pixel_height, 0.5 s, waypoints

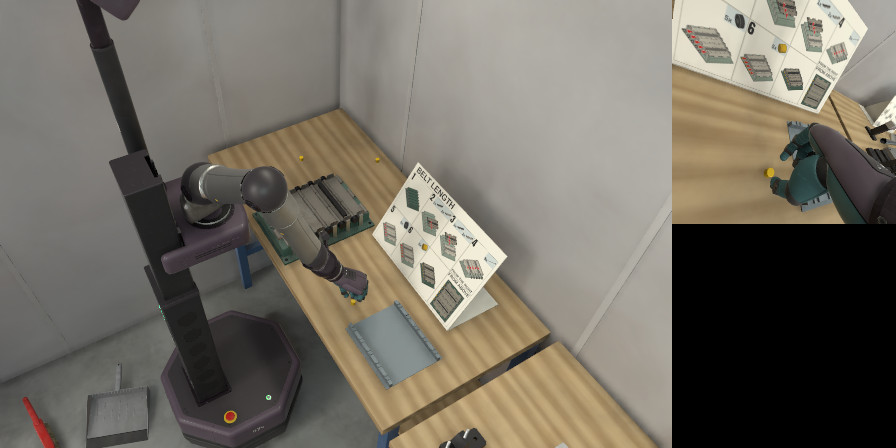R 59 1438 978, 0 100 0, 100 0 0, 15, tips 15 26 125, 15 68 126, 6 43 74, -10 41 66, -22 39 60. Base. Camera 1488, 0 75 66, 100 -1 0

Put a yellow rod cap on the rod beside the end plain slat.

R352299017500500500491t500506500i501492500m500500500r500500500l500500500
